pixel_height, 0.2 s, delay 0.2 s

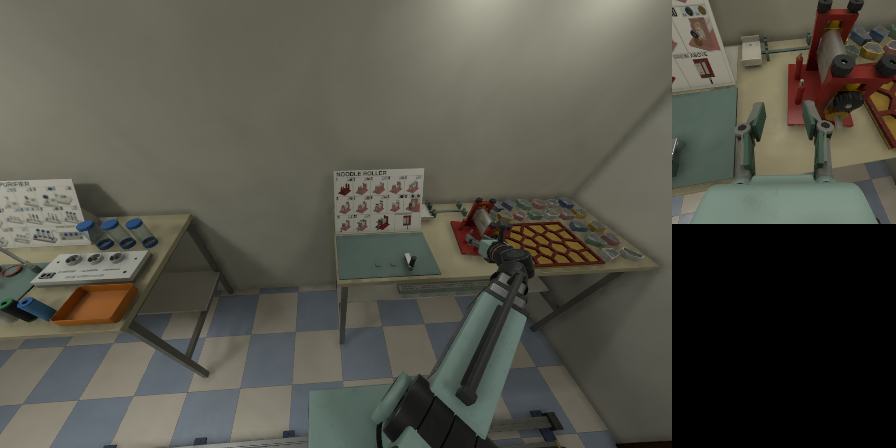R 550 648 593, 8 47 88, 100 -3 -7, 49. Base. Camera 791, 0 69 72, 100 0 0

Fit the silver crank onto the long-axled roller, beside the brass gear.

R456231158459496501497
